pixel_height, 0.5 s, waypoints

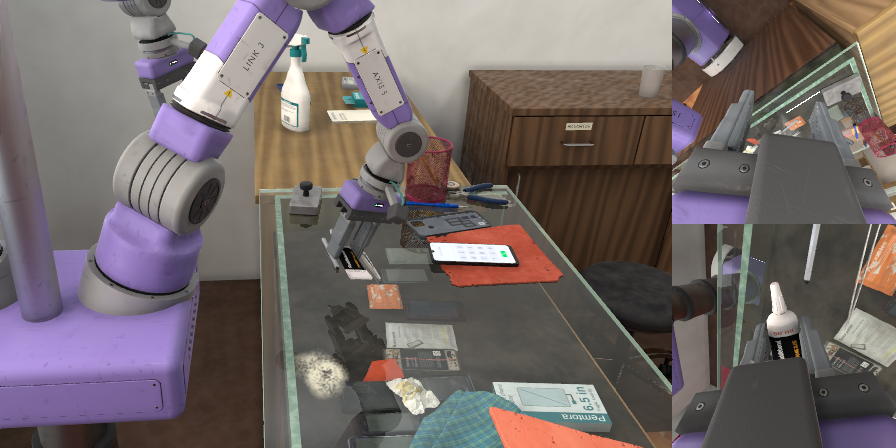R 32 557 997, -36 93 1, 81 31 51, 34. L -273 403 1208, 21 98 7, 64 -19 75, 65. Camera 627, 1 45 89, 100 -3 0

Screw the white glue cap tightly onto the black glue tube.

R342221082535439528497 L239131214487442477485
